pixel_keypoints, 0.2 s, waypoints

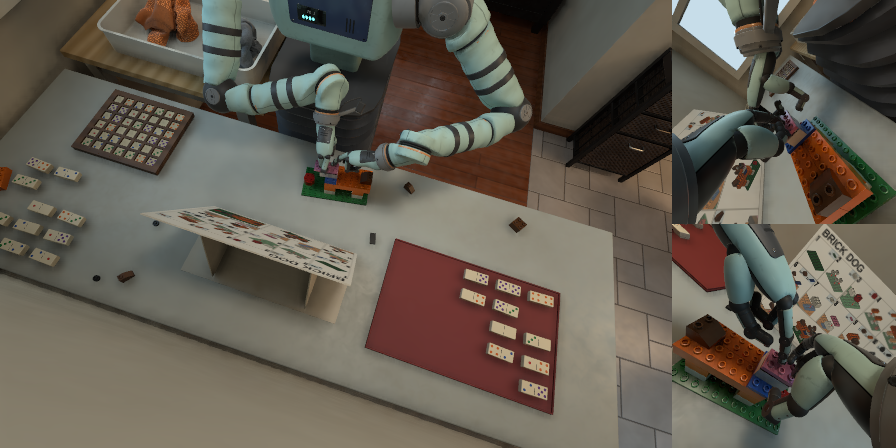R -18 -164 896, 6 42 91, -27 88 -39, 24, tips 14 14 91, 13 65 91, 6 36 62. L 42 -137 879, -23 36 90, 96 21 16, 0, tips 28 -66 80, 25 -93 102, 5 -34 53. Base. Camera 1597, 6 -39 -92

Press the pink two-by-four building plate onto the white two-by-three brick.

R488365501495401499490417502t500500500i499502501m500500500 L529385503518424502511422502t501499500i500500500m500500500 B501499500
